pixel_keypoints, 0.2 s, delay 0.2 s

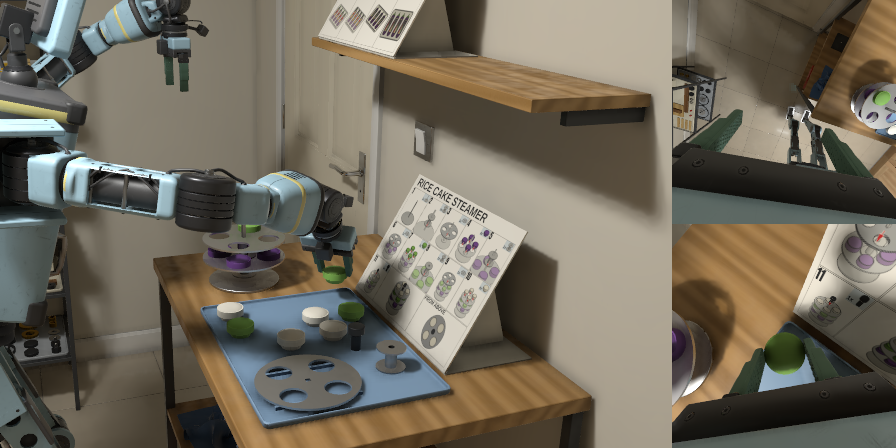R -2 97 1744, 13 68 72, 95 12 -29, 54. L -417 -367 2079, -2 95 32, 48 29 -83, 110. Base. Camera 725, 2 -95 -32

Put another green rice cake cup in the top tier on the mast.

R482494498476547497505553498 L339220500 B500500500
